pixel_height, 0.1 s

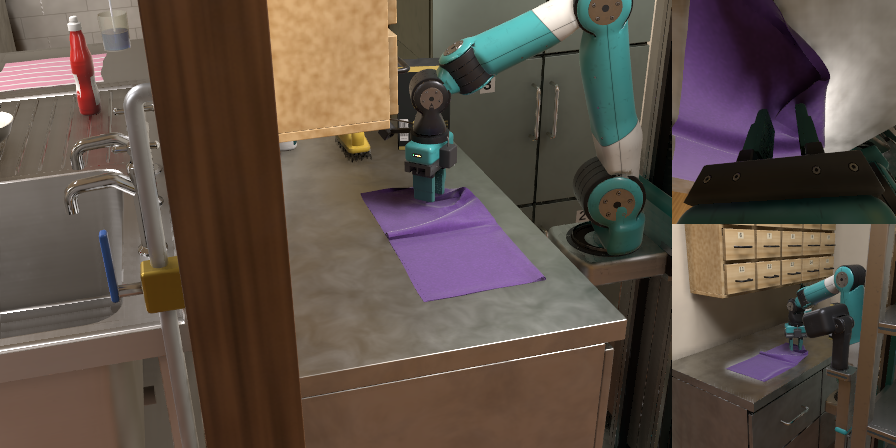R 140 661 1412, 0 100 0, 54 0 84, 29. Camera 690, -2 46 89, 100 5 0

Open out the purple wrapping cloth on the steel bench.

R428193021500500500500
